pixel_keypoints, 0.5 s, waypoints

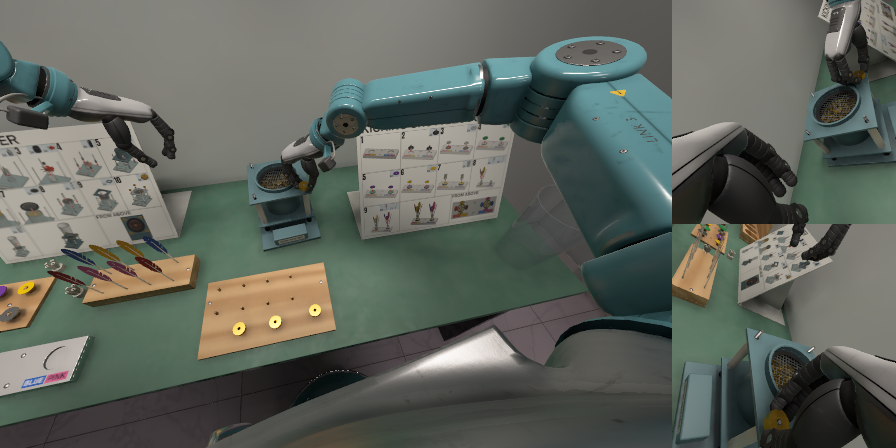R -80 -95 543, 0 60 80, -91 -34 26, 17, tips 14 29 124, 21 61 125, 4 62 125. L -357 -137 453, 0 60 80, -57 66 -50, 19, tips 15 -30 125, 21 -64 126, 4 -64 125. Base. Head -19 53. Camera 531, 0 -60 -80

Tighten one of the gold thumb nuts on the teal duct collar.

R459375502468444500464437503t503515496i499490496m500496499 L277303500313406497334390503t500500500i500500500m500500500 B500500500 E501500
